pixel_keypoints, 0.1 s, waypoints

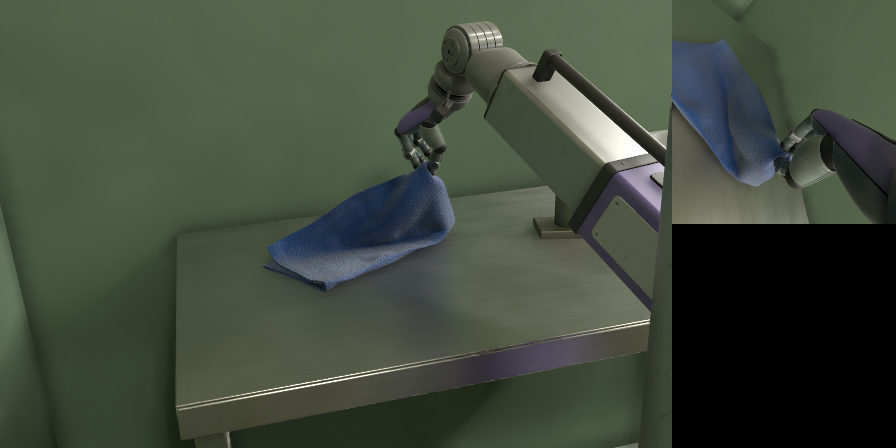R 150 -91 1058, 29 79 54, -77 -15 62, 0, tips 15 43 120, 22 58 122, 4 58 122, -12 53 119, -28 55 107. Camera 388, -6 -95 -31

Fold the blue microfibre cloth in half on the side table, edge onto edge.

R574318498597417497584414499t501506498i499494498m500500499l500500500
